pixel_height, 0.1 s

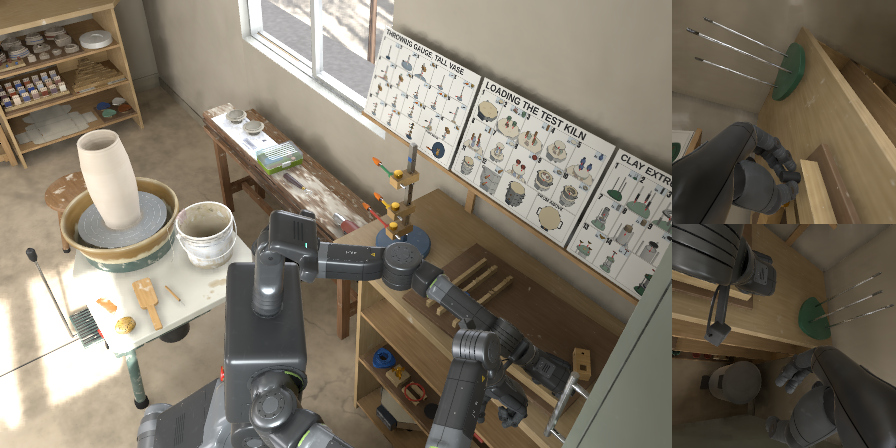R 328 1118 635, -18 96 -21, 98 19 4, 36, tips 14 21 124, 24 72 125, 6 72 125, -10 40 66, -21 39 59. L 532 1254 788, 43 87 25, -71 16 68, 9, tips 15 -34 125, 24 -58 126, 6 -58 126, -10 -40 66, -22 -39 60. Base. Camera 1315, 0 67 74, 100 0 0

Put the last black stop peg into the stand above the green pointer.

R493417197500500500501t500500500i500500500m500500500r499500500l499500499 L554388064500500501491t500497499i500504500m500501500r500501500l500500500 B500500500
